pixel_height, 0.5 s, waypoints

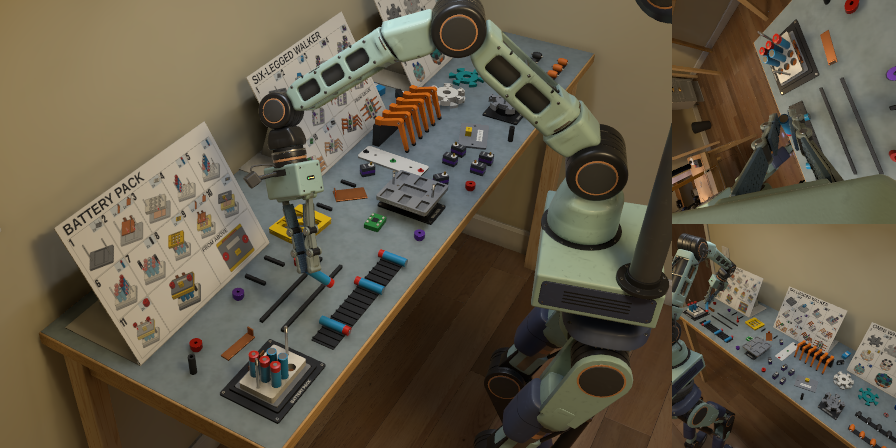R -46 1013 1191, 17 83 -54, -68 49 54, 17. Base. Camera 1173, 0 61 79, 100 -1 0

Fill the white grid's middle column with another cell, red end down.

R289269179480470527483 B500500500
